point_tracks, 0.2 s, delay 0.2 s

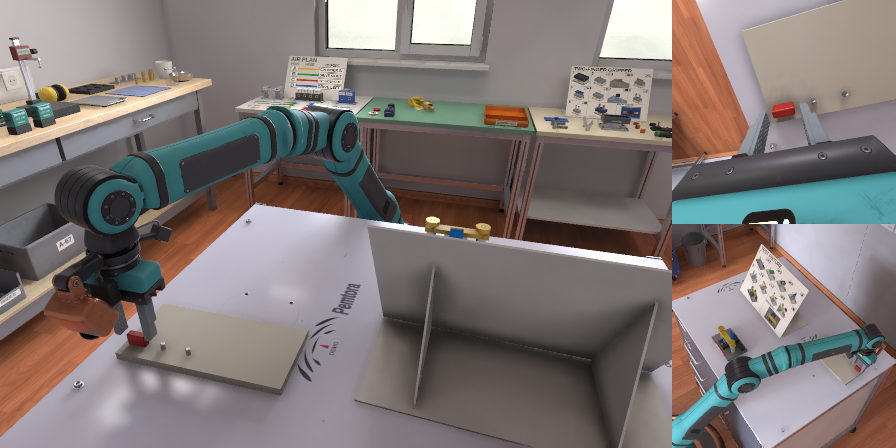R -319 165 699, 0 88 47, 97 12 -23, 44. Base. Camera 520, 0 -88 -47
0: (116.6, 263.5, 0.643)
1: (116.9, 323.6, 0.706)
2: (151.4, 330.6, 0.692)
base: (0.000, 0.000, 0.000)

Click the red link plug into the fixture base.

0: (119.5, 273.2, 0.651)
1: (119.5, 331.7, 0.714)
2: (153.6, 338.9, 0.700)
